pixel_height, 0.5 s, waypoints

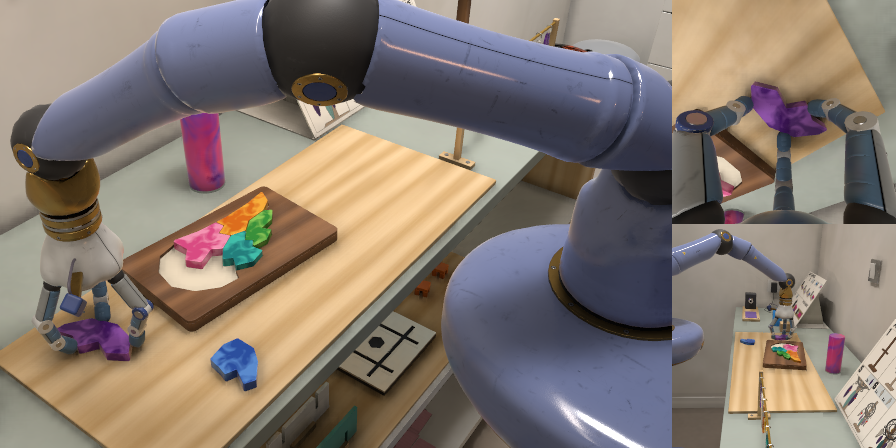R -277 612 620, 0 100 0, -95 0 32, 57, tips 0 -47 147, 33 19 147, -20 11 147. Base. Camera 640, 0 60 80, 100 0 0

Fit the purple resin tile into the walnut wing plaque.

R102290074500465500486t500506500i491495498m508496497
